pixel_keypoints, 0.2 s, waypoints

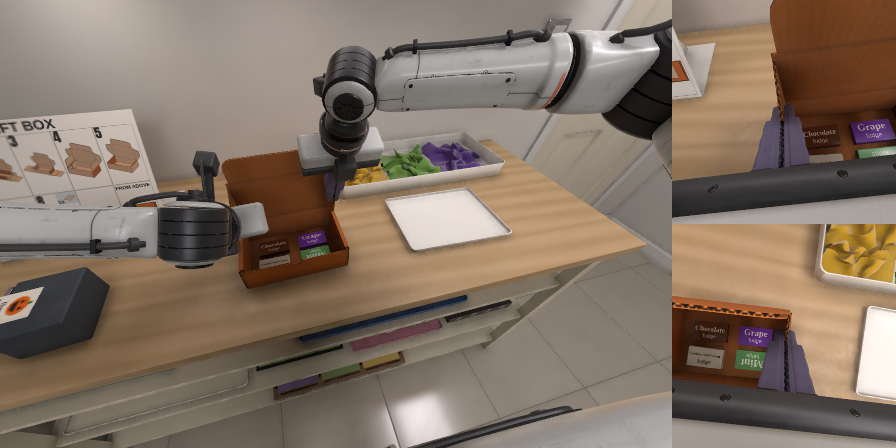R -8 -64 522, -10 37 92, 97 -17 17, 2. L -203 -4 506, -22 -5 97, 95 -22 20, 2. Base. Camera 1326, 0 -70 -71

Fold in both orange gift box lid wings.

R507435481493466496500465494 L394531515407505503399508506 B500500500
